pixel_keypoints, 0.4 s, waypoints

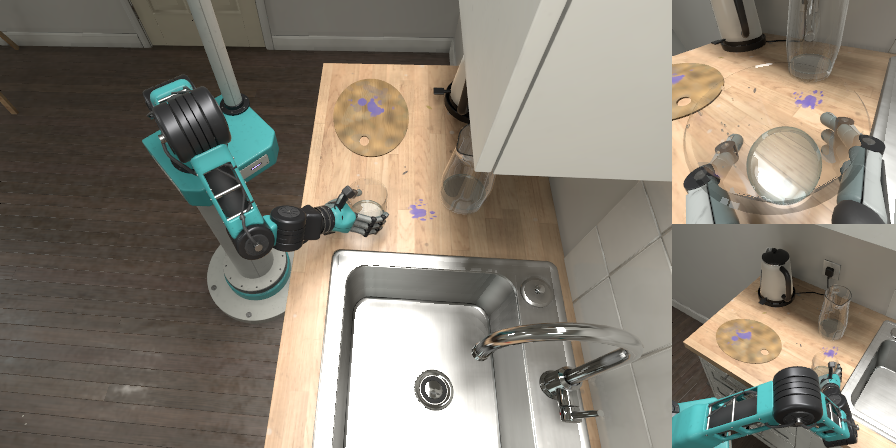R 78 -38 979, 78 -21 59, 53 72 -45, 81, tips 0 -51 121, 19 43 123, 0 45 123, -19 46 123. Camera 888, -5 -50 -87

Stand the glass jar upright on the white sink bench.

R492490500519452502545500498t500499500i500501500m500501500r500501500
